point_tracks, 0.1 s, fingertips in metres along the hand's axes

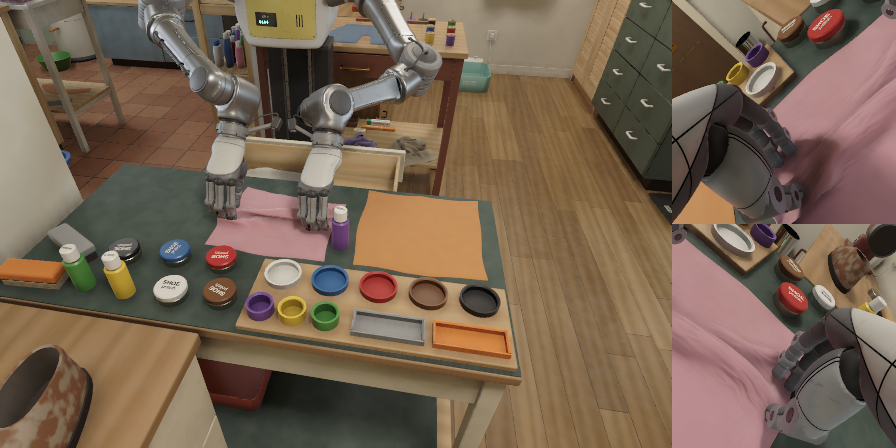R -223 -36 934, -8 80 60, -16 58 -80, 25, tips 16 32 133, 25 75 135, 6 71 135, -11 71 131. L -43 -11 904, 5 81 58, 26 -57 78, 27, tips 15 -28 133, 25 -73 135, 6 -70 135, -11 -70 131. Base. Camera 1376, 0 -78 -63
0: (228.6, 157.1, 0.862)
1: (235.8, 200.8, 0.952)
2: (228.6, 212.1, 0.916)
3 thumb: (0.016, 0.032, 0.133)
4 index: (0.025, 0.075, 0.135)
5 middle: (0.006, 0.071, 0.135)
6 ring: (-0.011, 0.071, 0.131)
10: (309.7, 166.9, 0.834)
11: (317.9, 211.5, 0.922)
12: (311.3, 224.1, 0.886)
13 thumb: (0.015, -0.028, 0.133)
14 index: (0.025, -0.073, 0.135)
15 middle: (0.006, -0.070, 0.135)
16 ring: (-0.011, -0.070, 0.131)
base: (0.000, 0.000, 0.000)

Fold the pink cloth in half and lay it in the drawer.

0: (230.1, 157.7, 0.869)
1: (238.6, 198.4, 0.967)
2: (228.3, 214.9, 0.915)
3 thumb: (0.012, 0.011, 0.134)
4 index: (0.025, 0.076, 0.135)
5 middle: (0.006, 0.076, 0.135)
6 ring: (-0.011, 0.076, 0.131)
10: (310.7, 167.3, 0.840)
11: (319.9, 209.2, 0.935)
12: (311.0, 226.5, 0.885)
13 thumb: (0.012, -0.013, 0.134)
14 index: (0.024, -0.076, 0.135)
15 middle: (0.006, -0.076, 0.135)
16 ring: (-0.011, -0.076, 0.131)
